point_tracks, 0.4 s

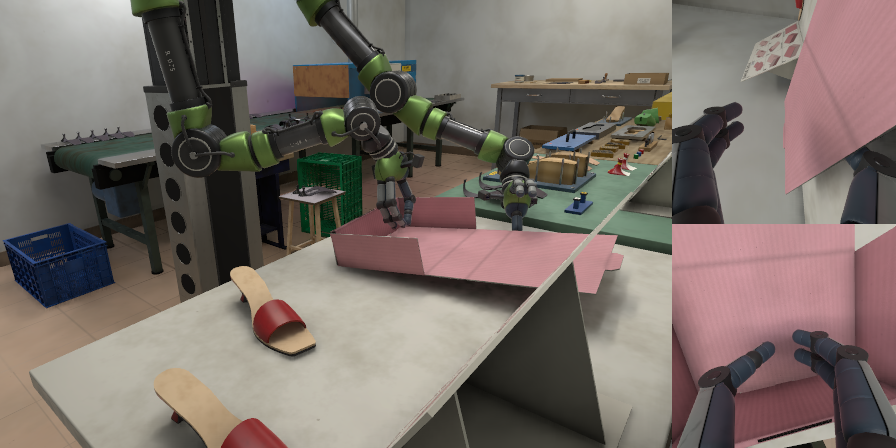R 144 -9 1000, 21 98 -1, -64 13 -75, 19, tips 0 -18 145, 12 18 147, -12 18 146. L 385 -14 948, -24 38 -90, 5 93 38, 90, tips 0 54 145, 12 -53 147, -12 -53 147. Base. Camera 1213, -4 -94 -34
0: (389.7, 165.0, 1.001)
1: (405.9, 217.9, 1.015)
2: (396.2, 220.1, 0.985)
3: (0.000, -0.018, 0.145)
4: (0.012, 0.018, 0.147)
5: (-0.012, 0.018, 0.146)
10: (515.5, 197.0, 1.055)
11: (519.3, 240.4, 0.969)
12: (525.0, 190.7, 0.927)
13: (0.000, 0.054, 0.145)
14: (0.012, -0.053, 0.147)
15: (-0.012, -0.053, 0.147)
base: (0.000, 0.000, 0.000)

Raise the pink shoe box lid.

0: (389.4, 175.5, 1.027)
1: (406.1, 226.9, 1.037)
2: (396.5, 229.1, 1.008)
3: (0.000, -0.019, 0.145)
4: (0.012, 0.018, 0.146)
10: (515.5, 197.0, 1.055)
11: (519.3, 240.3, 0.969)
12: (525.0, 190.7, 0.927)
13: (0.000, 0.054, 0.146)
14: (0.012, -0.054, 0.147)
